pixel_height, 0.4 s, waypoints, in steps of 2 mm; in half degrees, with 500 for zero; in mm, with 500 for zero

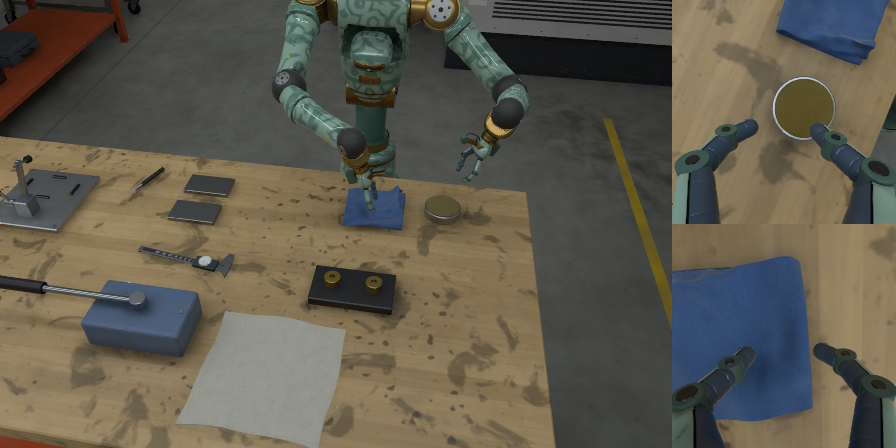R 94 881 1065, 33 94 -6, -17 0 -99, 34, tips 0 -23 96, 0 22 97. L 295 803 1076, -46 88 -9, -18 0 98, 30, tips 0 21 96, 0 -20 96. Camera 1829, 0 67 75, 100 0 0

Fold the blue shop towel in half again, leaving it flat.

R374197481499501498501t500500500i500500501 L461172513500501499501t500500500i500499500
